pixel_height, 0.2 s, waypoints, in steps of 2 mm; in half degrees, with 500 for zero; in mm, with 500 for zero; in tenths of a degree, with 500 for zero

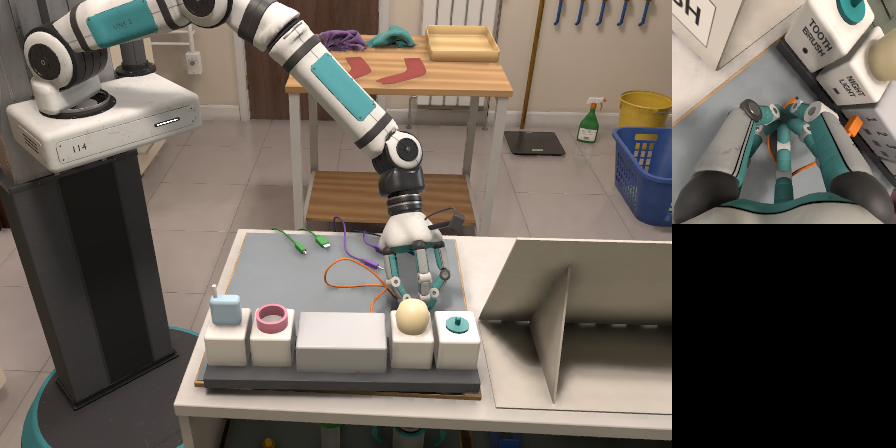R 135 668 828, 13 77 -63, -98 20 4, 11, tips 0 -13 146, 13 -4 147, 6 10 146, -9 12 146, -13 -4 146. Base. Camera 1560, 0 53 85, 100 0 0

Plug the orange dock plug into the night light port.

R420299452499508501523t500487501i512496499m509512501r493510500l488496500 B500500500
